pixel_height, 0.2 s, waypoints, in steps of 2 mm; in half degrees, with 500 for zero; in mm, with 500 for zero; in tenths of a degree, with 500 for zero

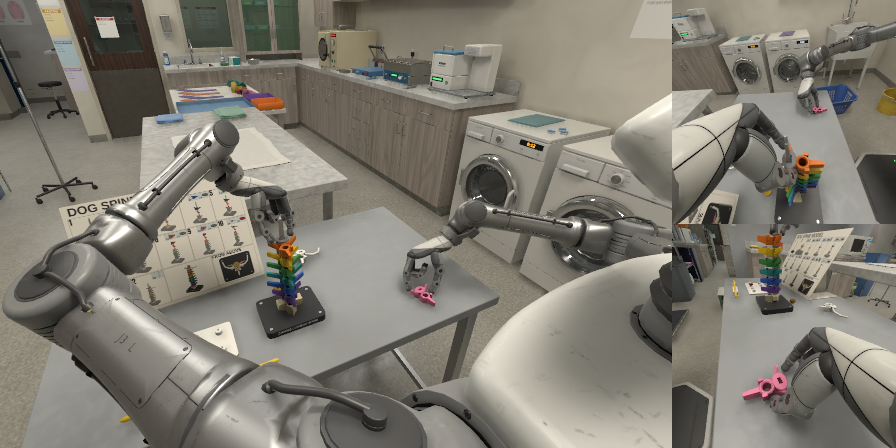R 225 609 685, -11 86 -49, -98 0 21, 26, tips 14 22 134, 17 80 136, 7 47 80, -11 43 71. L -126 401 630, 27 89 -35, -68 -8 -73, 20, tips 14 -26 134, 17 -76 136, 7 -47 80, -11 -43 71. Base. Camera 1394, 0 51 86, 100 0 0

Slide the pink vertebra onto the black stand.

R420288389500500500500t500500500i500499500m500500500r499500500 L279232496500500500501t500500500i500500500m500500500r500500500 B500500500
